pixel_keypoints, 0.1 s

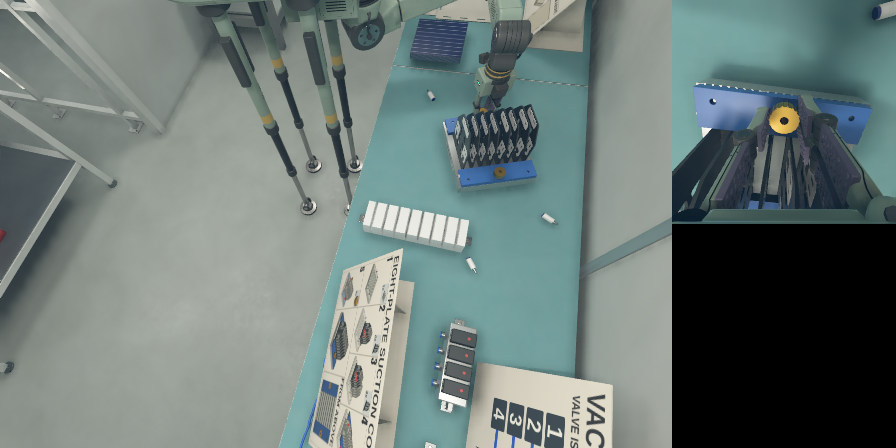R 426 -329 1026, 13 38 92, 97 -24 -4, 28. Base. Camera 947, -13 -38 -91

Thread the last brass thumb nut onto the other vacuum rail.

R657283501643332500649328501 B500500500
